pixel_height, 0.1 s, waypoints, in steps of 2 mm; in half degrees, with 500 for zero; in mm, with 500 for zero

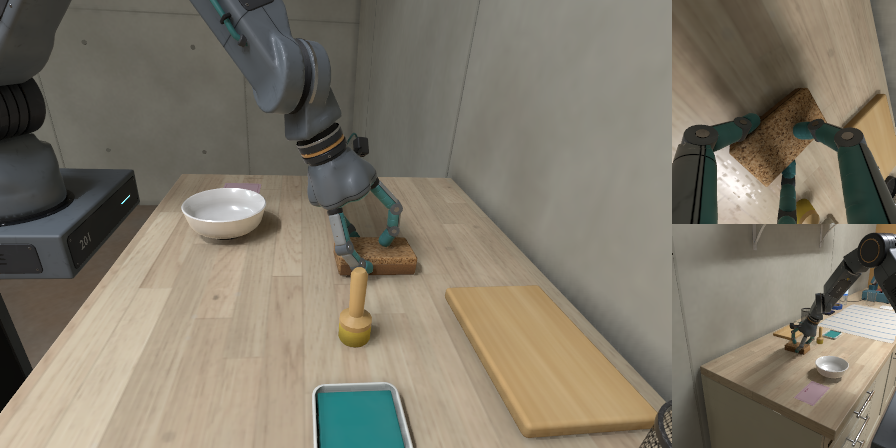R 63 283 488, 45 89 4, 52 -23 -82, 51, tips 0 -39 146, 17 10 142, -32 26 146. Camera 1226, 2 46 89, 100 -5 0

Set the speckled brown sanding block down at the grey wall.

R372238476500501500485t500514496i498499499m514480494
